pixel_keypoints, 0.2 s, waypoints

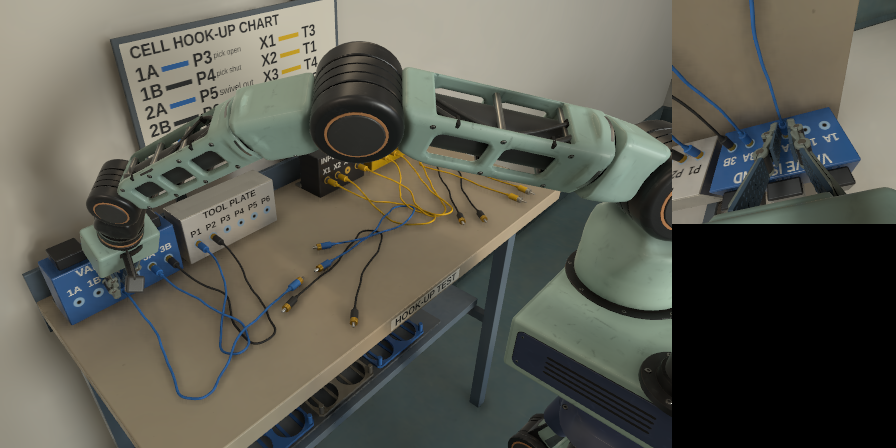R -372 105 891, -32 52 79, -72 41 -56, 13. Base. Camera 620, -4 -83 -55

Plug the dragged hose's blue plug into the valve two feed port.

R286540502292585498282593506 B500500499
